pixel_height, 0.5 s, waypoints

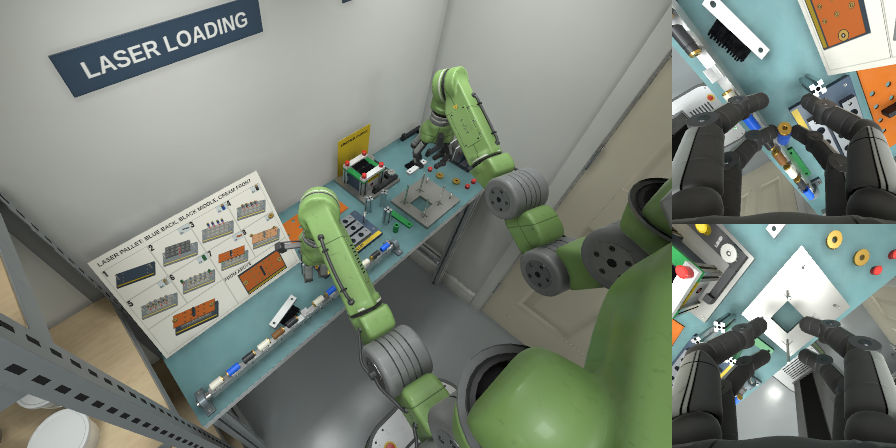R 282 709 814, 0 100 6, 100 0 -3, 30, tips 19 -23 146, 18 23 146, -18 23 146, -18 -23 146. L -58 765 475, -11 99 11, -19 -13 97, 30, tips 18 23 147, 18 -22 146, -18 -13 147, -18 15 148. Base. Camera 874, 0 78 62, 100 0 0

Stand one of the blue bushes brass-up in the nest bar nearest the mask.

R428160165500500500499t500500500i500499500m500500500r500500500 L321236104500554555499t500500500m500506498r500493498 B500500500
